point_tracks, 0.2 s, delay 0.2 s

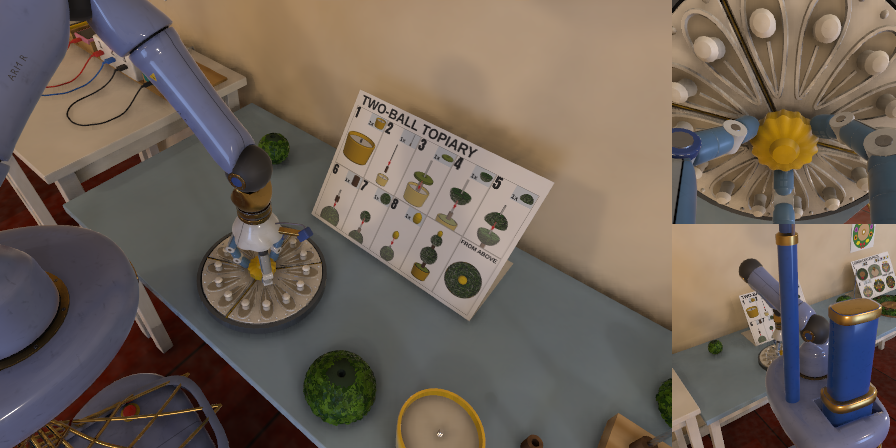R -148 82 871, -4 67 74, -64 55 -54, 48, tips 0 -31 146, 28 16 146, -28 16 146. Base. Camera 743, 4 -68 -74
0: (255.5, 223.6, 0.782)
1: (273.1, 254.0, 0.889)
2: (248.3, 274.3, 0.853)
3: (0.000, -0.031, 0.146)
4: (0.028, 0.016, 0.146)
5: (-0.028, 0.016, 0.146)
base: (0.000, 0.000, 0.000)

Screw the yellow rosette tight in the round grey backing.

0: (255.5, 224.2, 0.781)
1: (278.3, 260.0, 0.879)
2: (243.8, 268.9, 0.861)
3: (0.000, -0.032, 0.146)
4: (0.029, 0.017, 0.146)
5: (-0.029, 0.016, 0.146)
